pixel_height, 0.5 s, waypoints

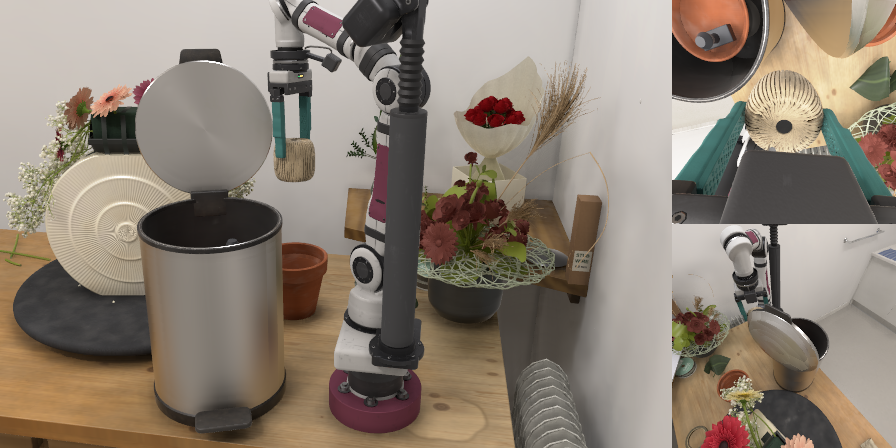R -74 321 1173, 2 100 -8, 50 6 87, 70. Camera 772, 0 37 93, 100 -1 0

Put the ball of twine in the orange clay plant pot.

R312170379501500498490
